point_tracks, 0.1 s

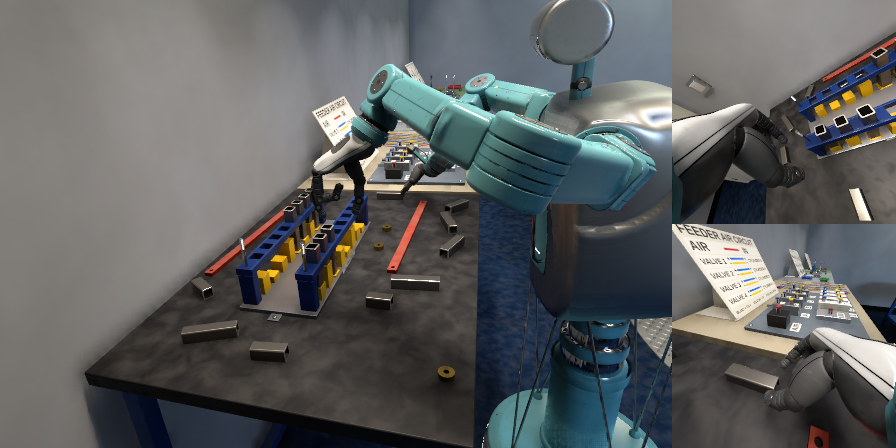R 228 -118 1407, -54 67 51, 32 -40 86, 27, tips 15 18 124, 15 75 125, 7 44 74. L 5 -27 774, 8 92 39, 100 -10 1, 28, tips 15 -17 125, 15 -76 126, 6 -44 74. Base. Camera 502, -8 -92 -39
0: (428.3, 159.5, 1.345)
1: (403.3, 189.2, 1.387)
2: (405.9, 184.6, 1.427)
3: (0.015, 0.018, 0.124)
4: (0.015, 0.075, 0.125)
5: (0.007, 0.044, 0.074)
10: (332.0, 142.2, 0.727)
11: (351.1, 206.9, 0.775)
12: (324.3, 209.4, 0.774)
13: (0.015, -0.017, 0.125)
14: (0.015, -0.076, 0.126)
15: (0.006, -0.044, 0.074)
base: (0.000, 0.000, 0.000)

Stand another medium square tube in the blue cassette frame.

0: (424.2, 164.1, 1.355)
1: (399.5, 193.4, 1.397)
2: (402.0, 188.8, 1.435)
3: (0.015, 0.020, 0.124)
4: (0.015, 0.074, 0.125)
13: (0.016, -0.016, 0.125)
14: (0.015, -0.076, 0.125)
